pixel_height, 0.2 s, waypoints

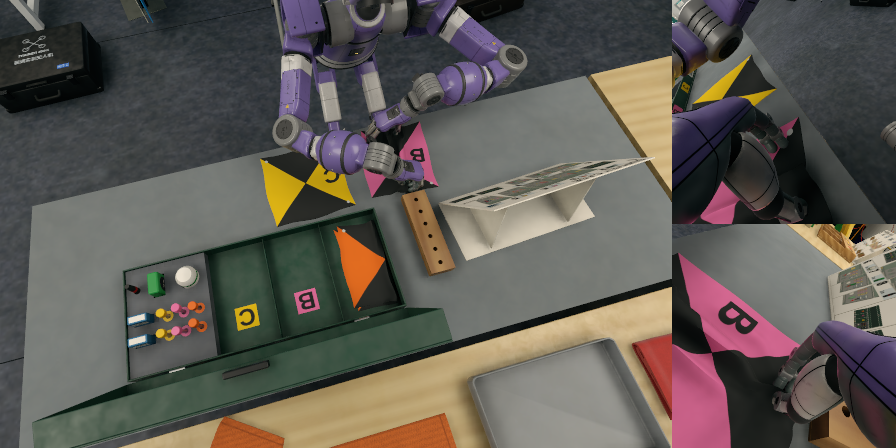R 192 1008 548, 1 100 0, 98 -1 20, 3, tips 16 41 122, 21 57 124, 4 61 125, -13 57 122. L 135 1007 726, 0 100 0, 98 0 20, 63, tips 15 -8 124, 21 -85 125, 4 -87 125, -12 -80 122. Base. Camera 1022, -2 93 38, 100 2 0

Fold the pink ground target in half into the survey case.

R404181014500500500497t500501500i500499500m500499500r500500500 L383133017501500492499t500499500i500500500m500502500r500497500 B500500500
